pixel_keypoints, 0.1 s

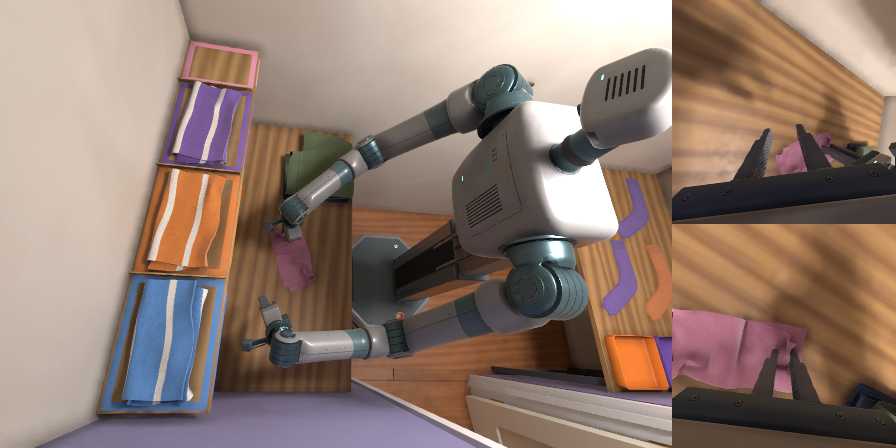R -194 42 1233, -25 34 91, -31 -92 25, 22. L -227 265 1024, -39 -16 91, -22 -94 -27, 46. Base. Camera 1202, 17 -34 -92

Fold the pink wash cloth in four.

R453500503451521504449510502 L437646500 B500500500
